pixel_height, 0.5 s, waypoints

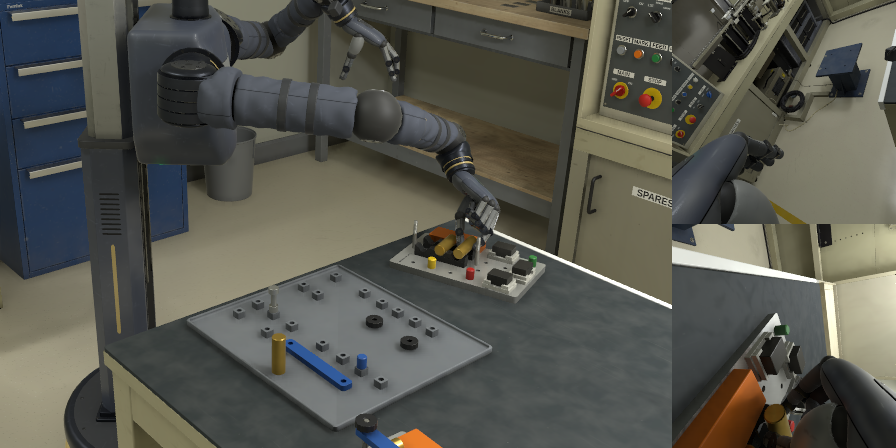R 286 752 1623, -30 79 -53, 87 0 -48, 8, tips 17 30 124, 16 60 126, 7 45 63, -10 43 56, -22 41 51. L 93 546 2090, 0 100 0, -100 0 -3, 96, tips 15 12 123, 21 -106 124, 4 -106 125, -12 -107 122, -28 -104 102. Base. Camera 802, 1 41 91, 100 -3 0

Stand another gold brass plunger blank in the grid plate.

R468241050500500500492t498521493i503479492m500500500r500500500l500500500 L368075256 B500500500
